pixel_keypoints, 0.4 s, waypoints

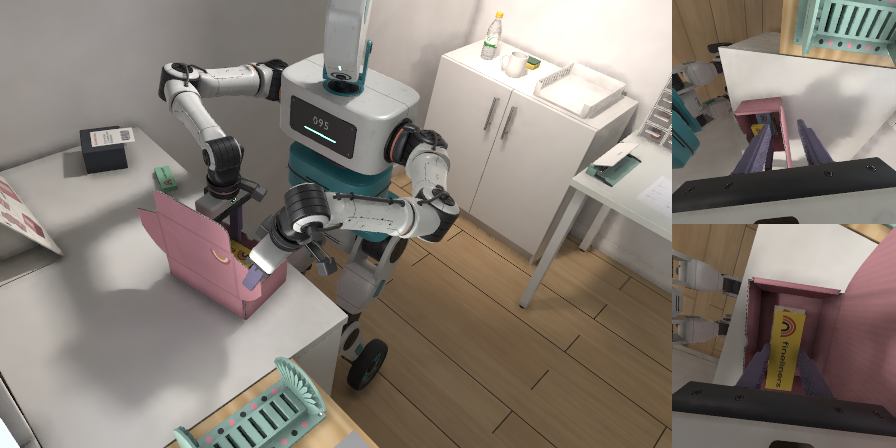R -249 51 1217, -10 73 67, -54 53 -66, 48. L -144 92 1005, -39 45 80, -55 59 -60, 50. Base. Camera 973, 10 -74 -67

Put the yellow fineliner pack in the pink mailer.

R391505534401550528385571534 L443532500 B500500500
